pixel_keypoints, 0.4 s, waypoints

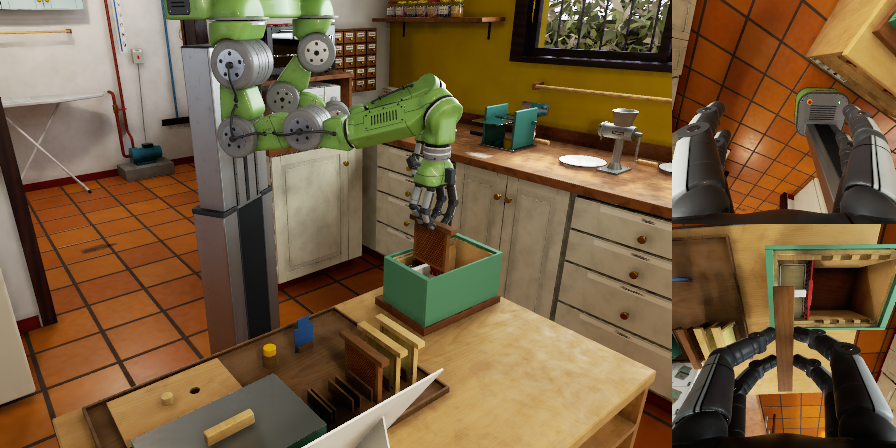R 222 -7 1182, 1 93 38, 82 -23 53, 15, tips 18 -15 147, 18 16 146, -18 16 146, -18 -15 146. L 295 -185 1686, 1 93 38, -40 35 -85, 126, tips 18 74 147, 18 -74 147, -18 -74 147, -18 74 147. Base. Camera 725, -1 -93 -38

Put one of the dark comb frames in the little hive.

R628402602621472602627469594t500510496i500485493m500486494r500513494 L590361500 B500500500
